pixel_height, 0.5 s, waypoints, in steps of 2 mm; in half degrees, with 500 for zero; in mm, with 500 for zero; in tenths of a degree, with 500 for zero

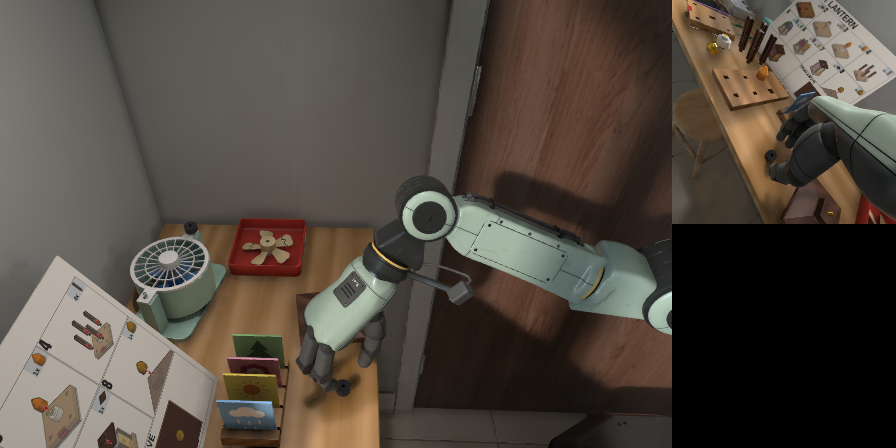R 12 618 405, 0 100 0, -88 0 -48, 39, tips 20 26 149, 31 85 150, 8 82 150, -13 48 79. Base. Camera 1426, 0 65 76, 100 0 0

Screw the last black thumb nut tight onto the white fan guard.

R344372398500500501491t500504500i500496500m500498500r500500501 B500500500
